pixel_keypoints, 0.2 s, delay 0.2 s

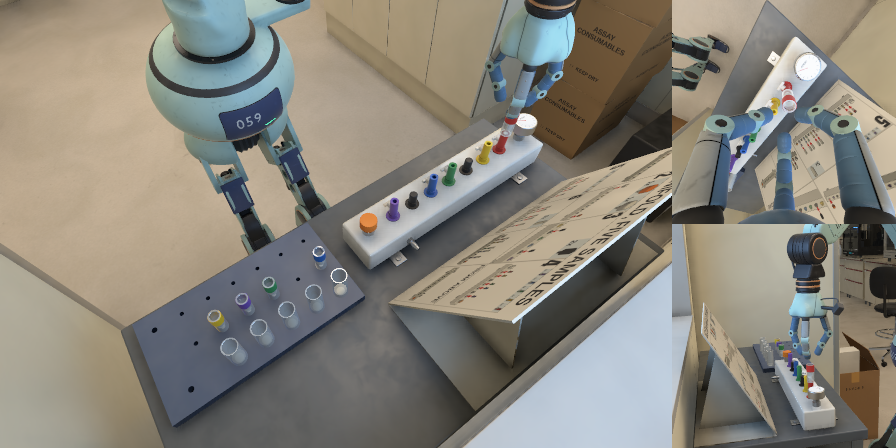R 286 -198 634, 8 55 83, 64 61 -47, 29, tips 0 -23 146, 20 11 147, -19 12 146. Base. Camera 592, -5 -55 -83

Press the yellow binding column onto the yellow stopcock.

R660223424625327433652343441t500500500i500500500m500500500
